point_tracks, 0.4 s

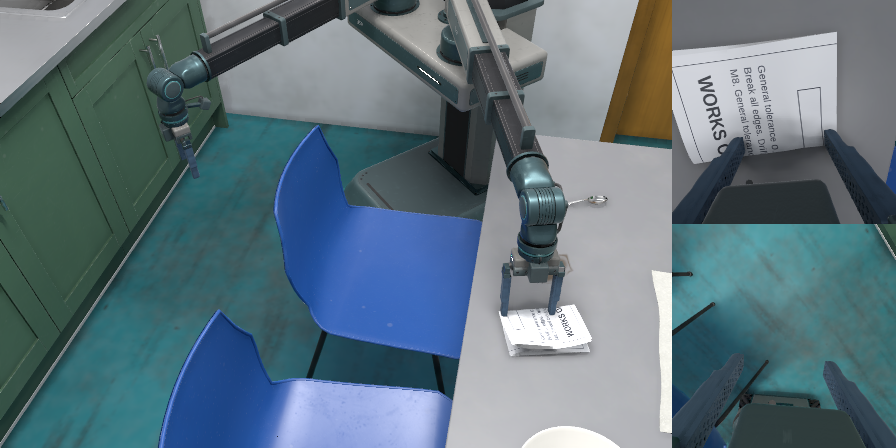R -379 -155 1632, 7 70 71, -49 -59 64, 80. L 375 166 1231, 7 82 56, -100 4 7, 80. Camera 1756, -7 -71 -71
0: (176.8, 125.3, 1.547)
1: (195.0, 173.5, 1.600)
2: (181.9, 152.9, 1.663)
10: (533.6, 259.1, 1.163)
11: (501.1, 308.6, 1.234)
12: (553.1, 307.0, 1.227)

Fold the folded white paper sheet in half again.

0: (176.8, 125.3, 1.546)
1: (195.0, 173.6, 1.599)
2: (181.8, 153.0, 1.663)
10: (535.7, 242.0, 1.181)
11: (507.7, 300.8, 1.224)
12: (560.1, 298.0, 1.219)
